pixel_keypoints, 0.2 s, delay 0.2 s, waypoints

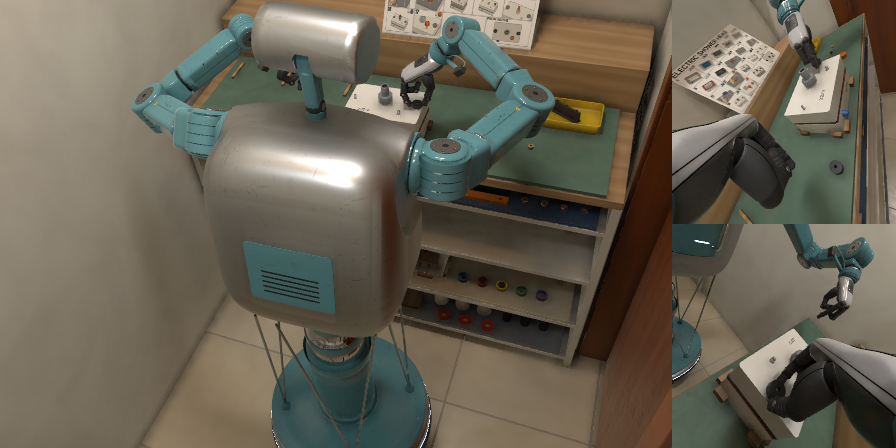R 207 -315 1662, 10 66 74, -98 -5 18, 12, tips 13 28 125, 17 64 125, 6 44 70. L -98 -365 1706, 10 66 74, -87 42 -26, 0, tips 21 -44 80, 17 -48 125, 7 -43 75. Base. Camera 1984, -10 -66 -74

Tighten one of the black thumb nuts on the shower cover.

R579258500586317499571316500t502496499i497505499m500500500 L455235500t500499500i500500500m500500500
